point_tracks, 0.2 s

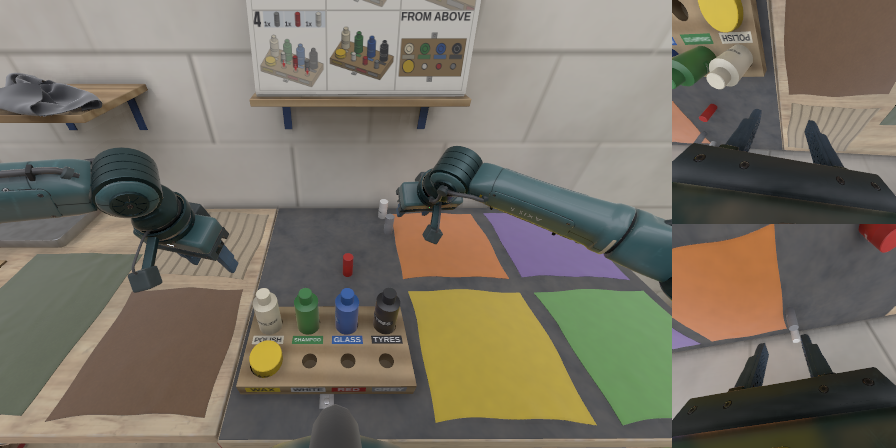R 172 -29 640, -6 24 97, -100 5 -7, 46. L -213 64 495, 9 52 85, -97 -16 20, 62. Base. Head 0 39. Camera 1365, 0 -78 -63
0: (432.4, 191.1, 0.524)
1: (426.1, 209.1, 0.642)
2: (397.2, 210.6, 0.638)
10: (172.1, 223.8, 0.393)
11: (191.3, 255.7, 0.503)
12: (232.9, 264.4, 0.486)
base: (0.000, 0.000, 0.000)
head: (-0.001, 0.681)

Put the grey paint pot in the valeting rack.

0: (423.9, 192.9, 0.551)
1: (419.4, 210.2, 0.669)
2: (391.6, 211.6, 0.664)
10: (172.0, 223.9, 0.393)
11: (191.3, 255.7, 0.503)
12: (232.8, 264.5, 0.486)
